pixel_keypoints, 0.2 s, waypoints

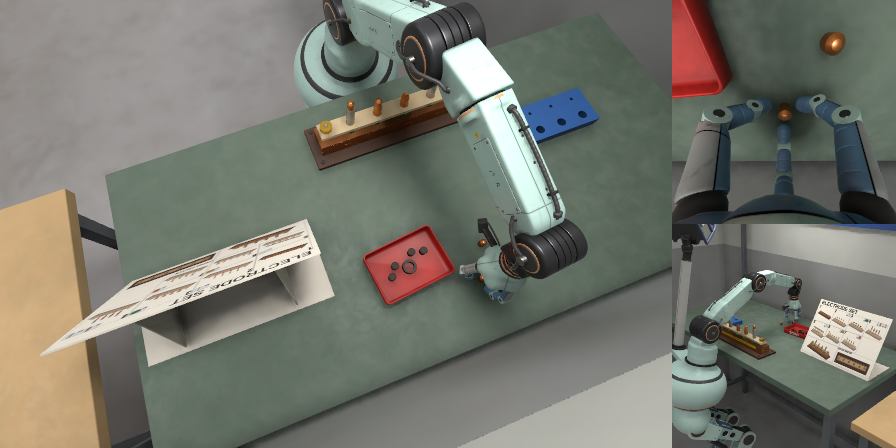R 323 118 733, 4 33 94, 99 13 -9, 33, tips 0 -25 146, 22 12 147, -21 12 146. Base. Camera 760, -2 -30 -95

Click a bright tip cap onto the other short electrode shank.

R669563499635576500657582500t500504500i495498500m503498500 B500500500
